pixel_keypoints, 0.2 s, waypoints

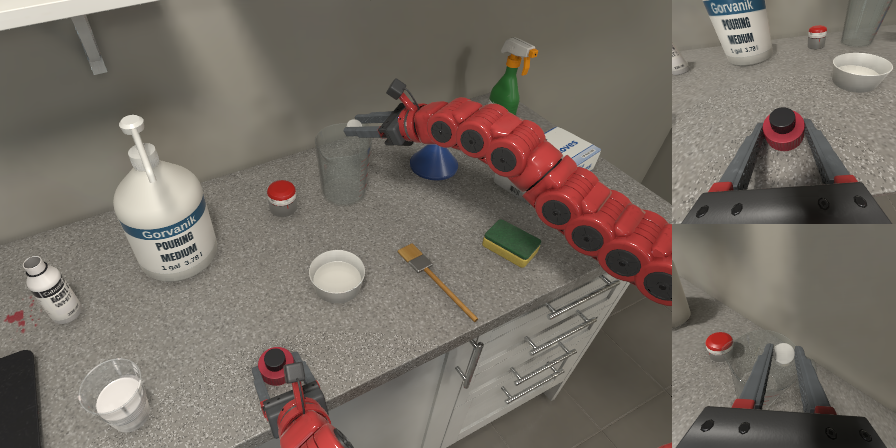R 40 -202 1005, -69 -12 72, 56 -71 42, 30. L -96 233 800, -33 -24 91, 92 -29 26, 56. Camera 746, -2 -71 -71

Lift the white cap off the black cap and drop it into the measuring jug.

R564350501509368497527336504 L460775501460701499421722503
